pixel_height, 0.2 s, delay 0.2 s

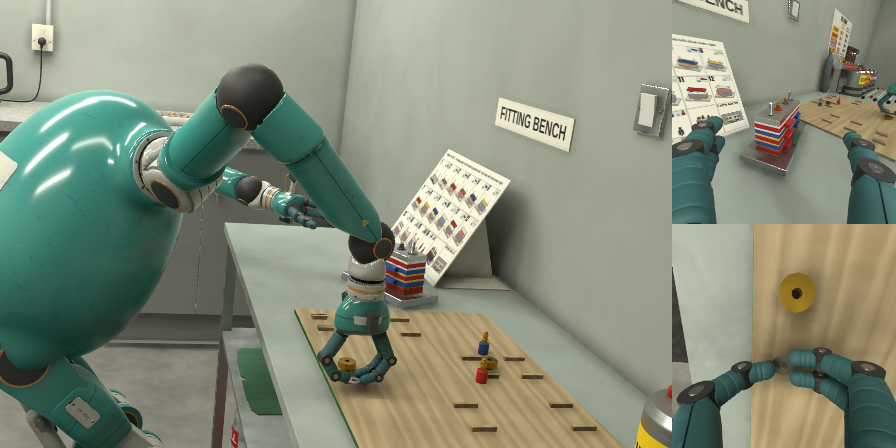R 90 564 1245, 0 100 0, 93 0 36, 13, tips 0 -17 130, 12 13 131, -12 13 131. L 32 454 1877, 84 9 -53, -54 0 -84, 126, tips 0 75 145, 12 -74 147, -12 -74 147. Base. Camera 583, 3 24 97, 99 -11 0

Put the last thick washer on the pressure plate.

R354374031500500500498t500502499i500499500m500499500 L328219129 B500500500
